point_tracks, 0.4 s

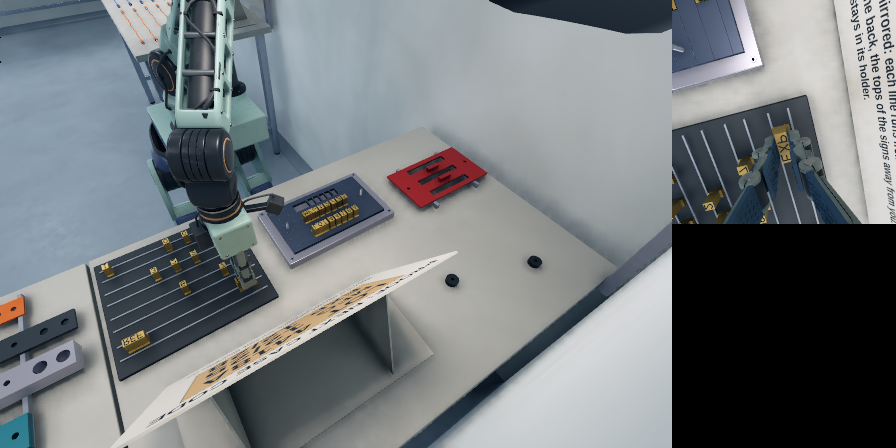R -174 96 657, -1 66 75, 54 64 -55, 14. Base. Camera 618, 1 -65 -76
0: (229.2, 233.4, 0.567)
1: (239.7, 267.3, 0.667)
2: (246.8, 280.0, 0.648)
base: (0.000, 0.000, 0.000)

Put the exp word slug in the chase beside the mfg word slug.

0: (242.4, 198.3, 0.572)
1: (251.4, 237.8, 0.671)
2: (257.9, 248.1, 0.654)
